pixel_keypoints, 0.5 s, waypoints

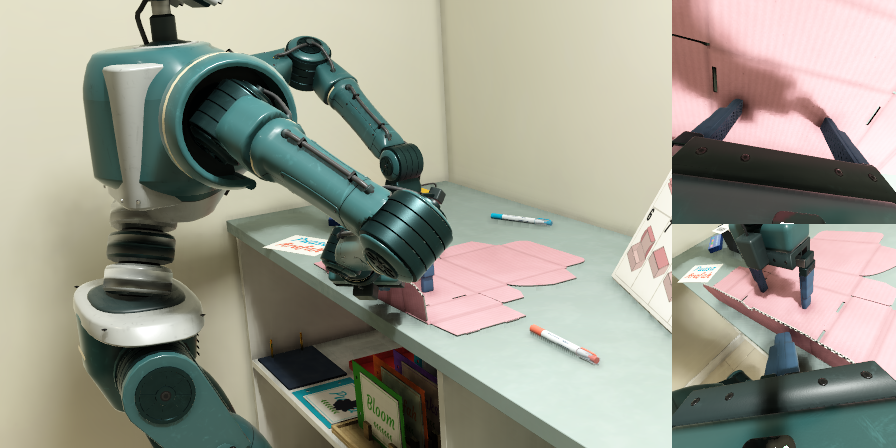R 78 98 1545, 30 28 91, 95 0 -32, 0. L 130 95 1682, 8 96 25, 47 19 -86, 110. Base. Camera 1338, -8 -96 -25

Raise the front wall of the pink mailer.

R542543513555578510570579508 L568489501593599500552572503 B500500500
